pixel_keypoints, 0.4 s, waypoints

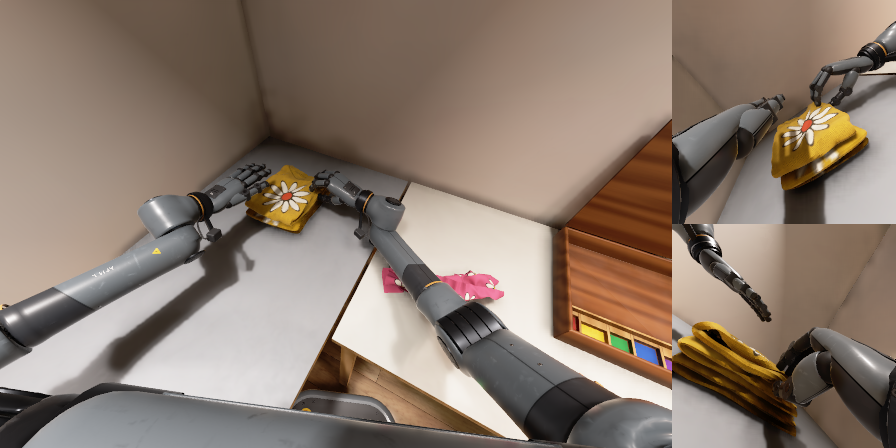R -53 -94 753, -68 2 74, -49 -76 -43, 15, tips 17 33 123, 25 65 124, 6 64 125, -14 63 121. L -225 -51 681, 25 27 93, -39 91 -15, 28, tips 58 -103 74, 33 -143 97, 6 -153 101, -22 -145 97. Base. Camera 1371, 0 -63 -78

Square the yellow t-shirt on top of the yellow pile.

R510444502483458499479446504t500504499i500498499m500498499r500496500 L386444501t500500500i500500500m500501500r500501500 B500500500
